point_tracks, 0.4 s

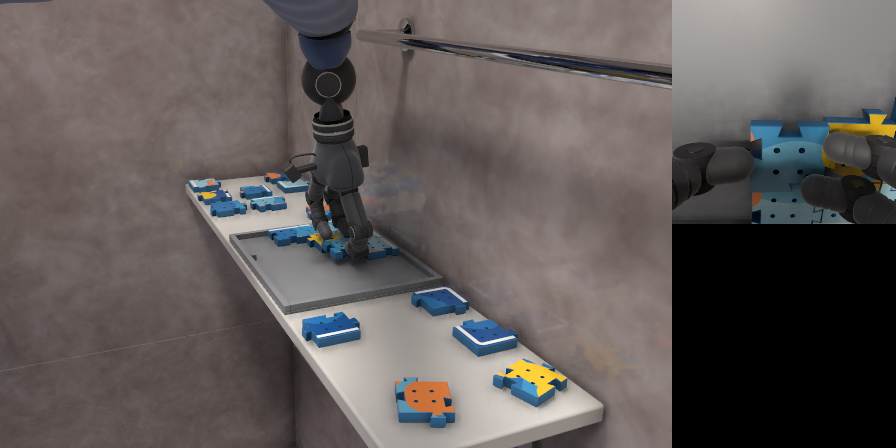R 13 31 1051, 9 89 44, -39 -38 84, 39, tips 0 -32 159, 15 36 162, -15 23 158. Base. Camera 403, 0 -94 -33
0: (336.5, 172.3, 0.998)
1: (350.8, 250.6, 1.026)
2: (335.8, 235.7, 1.075)
3: (0.000, -0.032, 0.159)
4: (0.015, 0.036, 0.162)
5: (-0.015, 0.023, 0.158)
base: (0.000, 0.000, 0.000)

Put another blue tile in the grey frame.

0: (336.0, 175.3, 0.999)
1: (348.3, 251.5, 1.033)
2: (337.1, 240.2, 1.070)
3: (0.000, -0.023, 0.156)
4: (0.015, 0.020, 0.155)
